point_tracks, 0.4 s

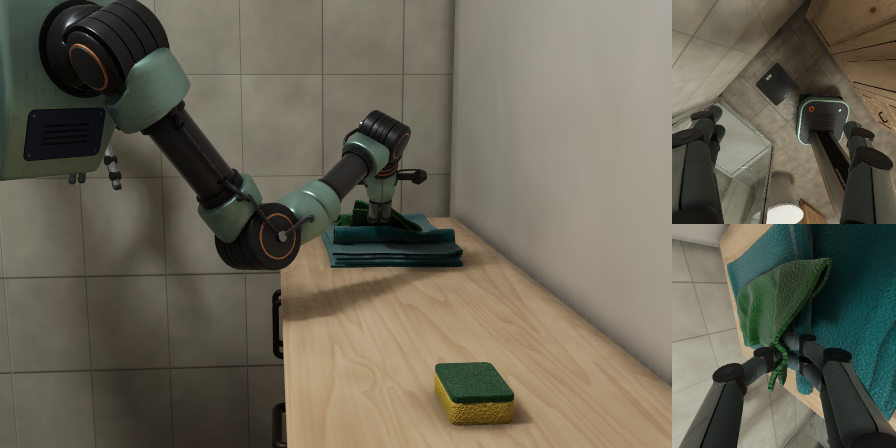R 79 -26 1523, 0 52 86, 4 85 -52, 0, tips 0 -9 147, 12 7 148, -12 7 148. L -508 -94 1671, 0 98 18, 76 12 -64, 126, tips 0 75 145, 12 -74 147, -12 -74 147. Camera 348, 0 -98 -19
0: (379.3, 174.2, 1.420)
1: (375.8, 205.3, 1.528)
2: (376.5, 214.0, 1.518)
3: (0.000, -0.009, 0.147)
4: (0.012, 0.007, 0.148)
5: (-0.012, 0.007, 0.148)
10: (91.8, 121.9, 1.649)
11: (115.1, 181.9, 1.624)
12: (76.1, 176.1, 1.717)
13: (0.000, 0.075, 0.145)
14: (0.012, -0.074, 0.147)
15: (-0.012, -0.074, 0.147)

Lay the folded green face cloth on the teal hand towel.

0: (380.7, 167.3, 1.402)
1: (377.4, 200.8, 1.508)
2: (378.2, 209.5, 1.497)
3: (0.000, 0.004, 0.141)
4: (0.012, -0.004, 0.144)
5: (-0.012, -0.003, 0.144)
10: (91.8, 121.9, 1.649)
11: (115.1, 181.9, 1.624)
12: (76.1, 176.0, 1.717)
